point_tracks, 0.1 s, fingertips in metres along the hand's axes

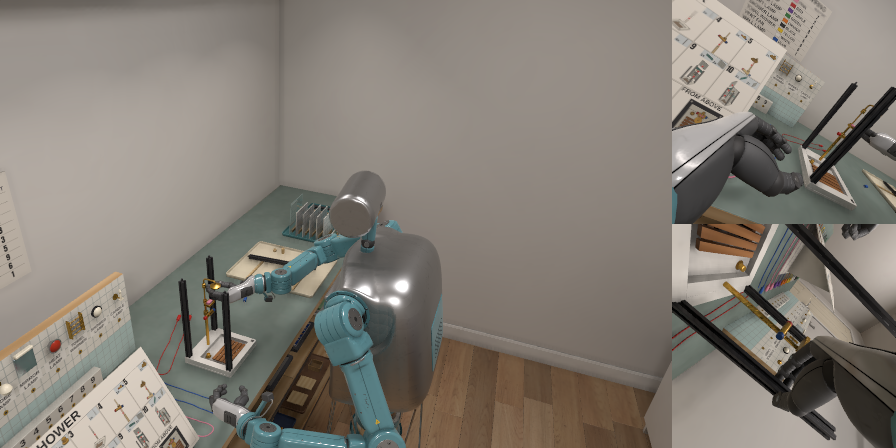R -398 206 1585, -93 -19 33, -38 40 -83, 10, tips 8 33 124, 21 57 126, 5 58 124. L -278 445 1321, -5 -21 98, 100 3 6, 31, tips 15 -23 125, 21 -70 125, 4 -70 125. Base. Camera 1125, 6 -89 -46
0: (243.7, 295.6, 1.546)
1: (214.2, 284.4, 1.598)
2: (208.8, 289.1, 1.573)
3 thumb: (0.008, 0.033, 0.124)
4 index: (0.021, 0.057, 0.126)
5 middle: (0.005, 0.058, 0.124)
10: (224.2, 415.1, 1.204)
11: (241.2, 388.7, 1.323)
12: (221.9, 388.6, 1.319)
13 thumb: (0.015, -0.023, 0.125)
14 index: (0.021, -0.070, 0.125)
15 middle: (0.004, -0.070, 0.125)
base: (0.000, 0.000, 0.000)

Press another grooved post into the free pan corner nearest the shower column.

0: (243.4, 296.4, 1.548)
1: (213.3, 286.4, 1.597)
2: (209.7, 289.6, 1.581)
3 thumb: (0.017, 0.055, 0.116)
4 index: (0.020, 0.043, 0.120)
5 middle: (0.005, 0.052, 0.122)
10: (223.9, 415.1, 1.204)
11: (240.9, 388.7, 1.323)
12: (221.7, 388.5, 1.320)
13 thumb: (0.016, -0.023, 0.125)
15 middle: (0.004, -0.069, 0.125)
